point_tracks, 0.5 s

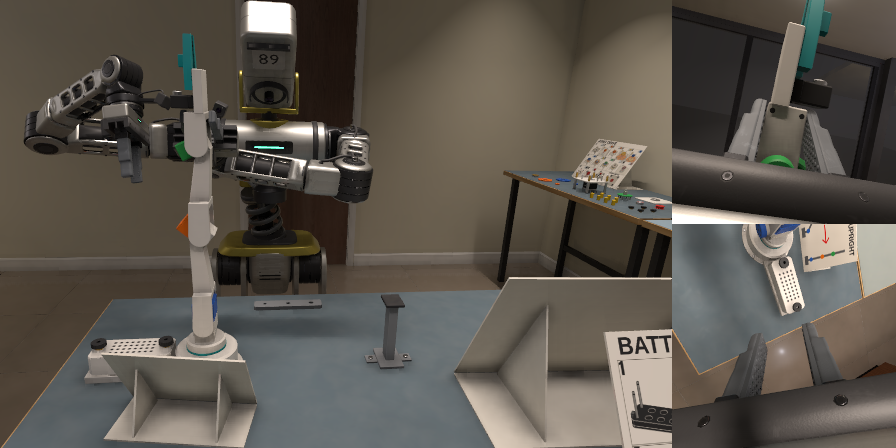R -398 -97 876, 15 98 -14, 5 -15 -99, 35. L -225 -172 736, 14 -19 -97, -99 1 -14, 34. Base. Camera 513, 4 -96 -28
0: (125.4, 114.8, 0.892)
1: (136.3, 176.5, 0.903)
2: (125.0, 169.3, 0.849)
10: (207.6, 144.5, 0.853)
11: (180.7, 117.5, 0.732)
12: (214.5, 118.4, 0.740)
base: (0.000, 0.000, 0.000)

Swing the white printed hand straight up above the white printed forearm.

0: (125.4, 114.7, 0.892)
1: (136.4, 176.5, 0.903)
2: (125.1, 169.2, 0.849)
10: (207.4, 144.7, 0.853)
11: (173.6, 117.4, 0.731)
12: (221.9, 119.3, 0.742)
